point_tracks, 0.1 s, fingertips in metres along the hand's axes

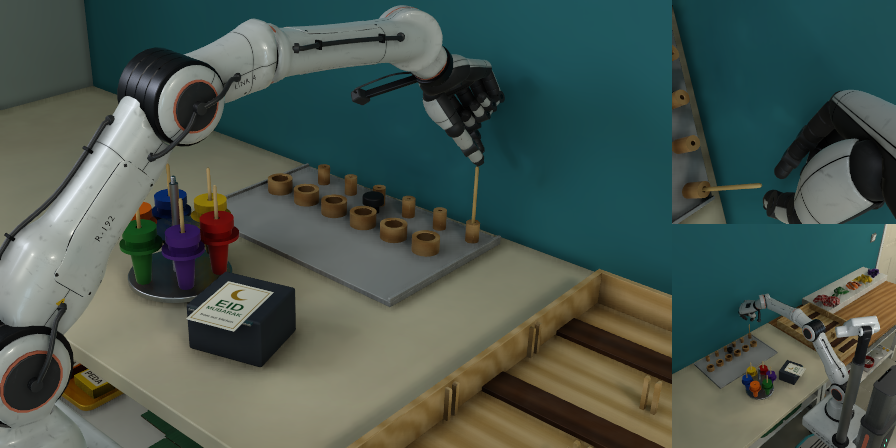R 234 -126 1610, 49 79 37, 17 -50 85, 6, tips 21 47 176, 22 86 178, 9 62 106, -14 57 94, -30 56 85. Base. Camera 779, 0 -90 -44
0: (442.7, 87.4, 1.566)
1: (474.5, 151.1, 1.599)
2: (475.3, 144.5, 1.621)
3 thumb: (0.021, 0.047, 0.176)
4 index: (0.022, 0.086, 0.178)
5 middle: (0.009, 0.062, 0.106)
6 ring: (-0.014, 0.057, 0.094)
7 little: (-0.030, 0.056, 0.085)
base: (0.000, 0.000, 0.000)

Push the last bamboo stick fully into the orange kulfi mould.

0: (443.2, 90.8, 1.569)
1: (476.1, 153.8, 1.602)
2: (476.8, 146.9, 1.624)
3 thumb: (0.022, 0.047, 0.176)
